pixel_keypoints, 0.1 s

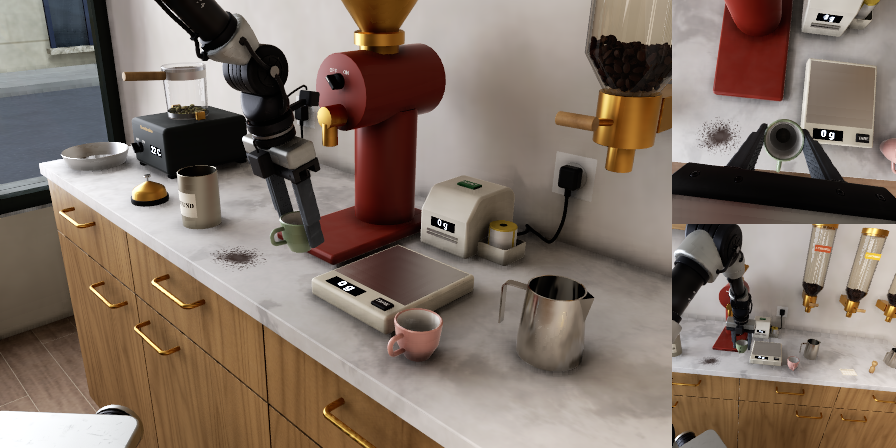R -54 12 1012, 21 83 51, 62 29 -73, 61. Camera 479, -1 -93 -37

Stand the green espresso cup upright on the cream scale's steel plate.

R491408493493497491522517493
